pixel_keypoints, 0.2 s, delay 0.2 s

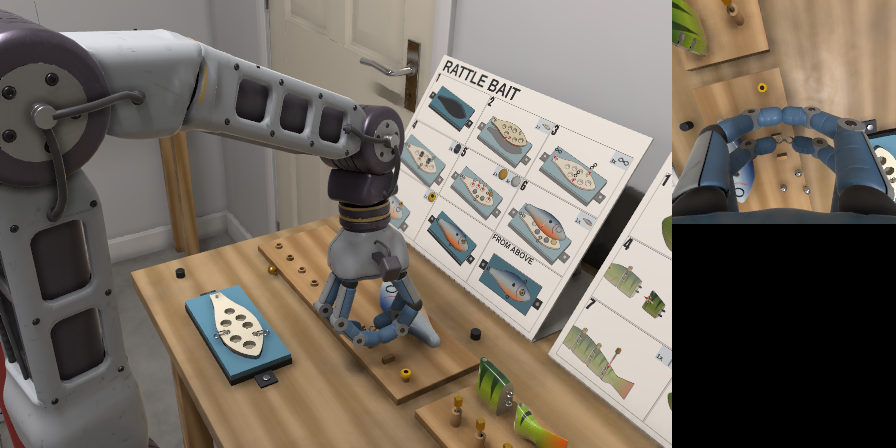R 46 141 828, 8 94 32, -95 17 -27, 0, tips 18 -8 130, 18 5 130, -18 16 131, -18 -17 131. Camera 589, 0 -86 -50

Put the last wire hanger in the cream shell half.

R493514529502647523486648529t500501499i500497499m500495498r500505498
